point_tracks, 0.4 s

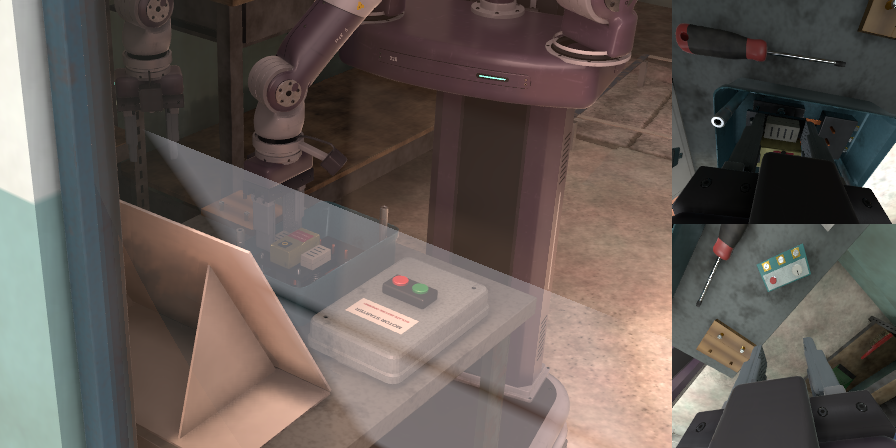R -272 -110 1664, -2 88 47, -98 8 -19, 47. L -81 14 1588, -1 89 46, 62 -35 70, 47. Base. Camera 827, 2 -89 -46
0: (147.3, 72.3, 1.609)
1: (174.8, 147.3, 1.671)
2: (129.0, 150.3, 1.658)
10: (277.4, 155.0, 1.533)
11: (293.6, 224.2, 1.612)
12: (262.3, 241.2, 1.565)
base: (0.000, 0.000, 0.000)

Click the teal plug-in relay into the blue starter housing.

0: (143.7, 92.5, 1.573)
1: (172.2, 174.0, 1.619)
2: (124.6, 165.9, 1.639)
10: (286.8, 124.7, 1.500)
11: (302.0, 196.6, 1.579)
12: (271.8, 213.6, 1.531)
